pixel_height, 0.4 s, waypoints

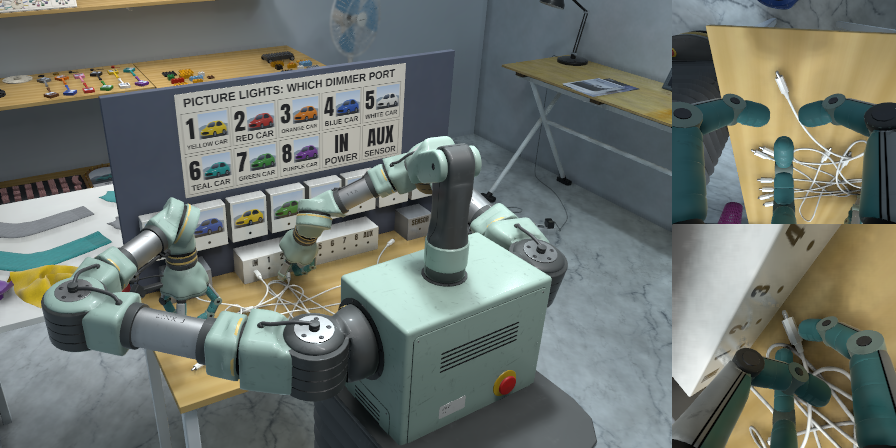R -117 893 1436, -30 86 40, 46 50 -73, 32, tips 0 28 102, 20 12 146, -17 10 149. L -292 817 1098, 0 100 0, -87 0 50, 28, tips 0 22 132, 19 -11 132, -19 -11 133. Base. Camera 924, 0 47 88, 100 0 0

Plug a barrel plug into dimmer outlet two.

R288273026507512500502t500501500i500500500m497502497 L189325107500500500501t500500500i500500500m500500500
